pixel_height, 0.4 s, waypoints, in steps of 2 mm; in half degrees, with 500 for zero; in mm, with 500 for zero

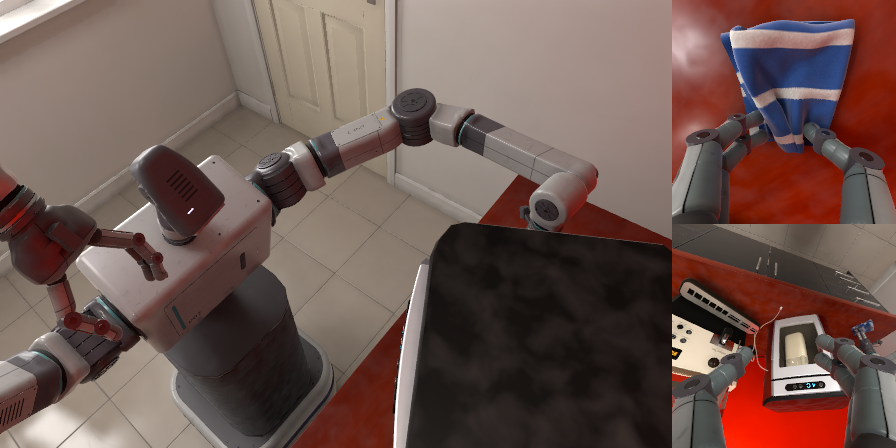R -301 506 300, 47 87 -18, 36 0 93, 69, tips 0 -44 146, 12 43 146, -12 43 147. L 334 938 584, -3 100 0, 99 3 13, 40, tips 0 30 145, 12 -29 146, -12 -25 146. Camera 1868, -7 78 62, 100 9 0

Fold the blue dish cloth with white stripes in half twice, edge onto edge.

R132299681500500500501t500500500i500500500m500500500 L527267468497500520499t500500501i500500500m500500501
